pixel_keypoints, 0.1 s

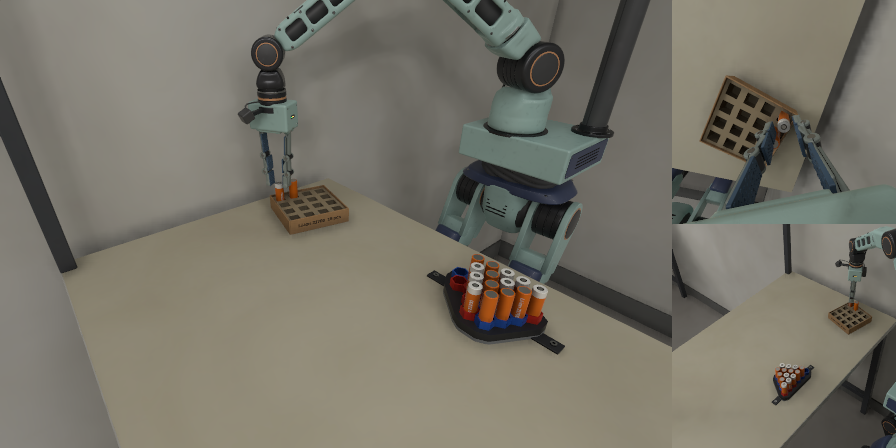R -141 -113 951, 0 87 50, -94 -17 30, 32. Base. Camera 462, 0 -87 -50

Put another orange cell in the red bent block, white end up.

R438357500447431503436428496 B500500500
